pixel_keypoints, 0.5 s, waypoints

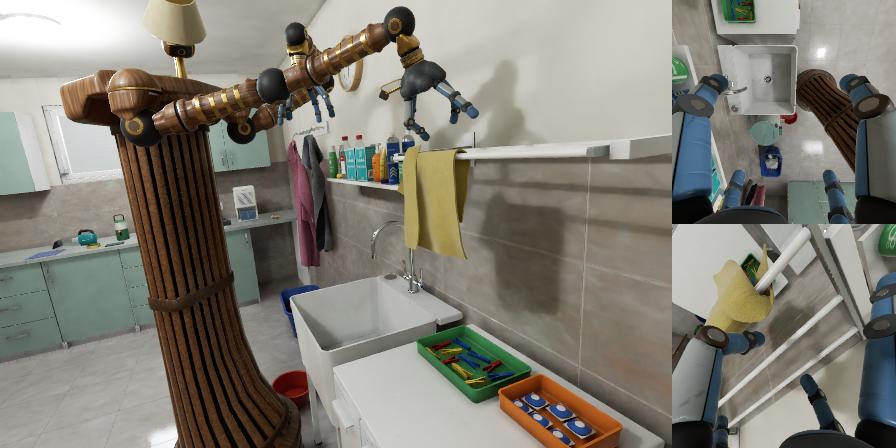R 291 -275 966, 46 83 31, 82 -53 21, 80, tips 0 -50 179, 144 0 159, 0 50 179, -145 0 158. L -115 -399 1280, 10 97 20, -42 23 -88, 195, tips 0 110 179, 110 0 179, 0 -110 179, -110 0 179. Camera 1539, -10 -97 -20

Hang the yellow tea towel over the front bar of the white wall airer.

R584286494586361493614334495i502500498m500500500r500500500 L465289500
